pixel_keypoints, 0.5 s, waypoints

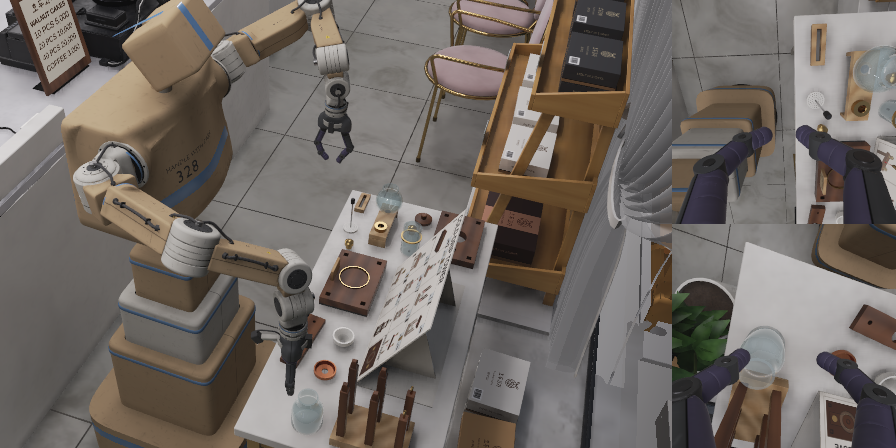R -96 331 1668, -5 75 66, 5 -66 75, 63, tips 0 -40 146, 0 39 147. L -9 -188 2118, -5 75 66, 95 24 -19, 21, tips 0 19 146, 0 -19 147. Base. Camera 1483, 5 -75 -66

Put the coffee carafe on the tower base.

R470686485467764484470713487t500500500i500501499 L498345500502401500491397500t500500500i500501500
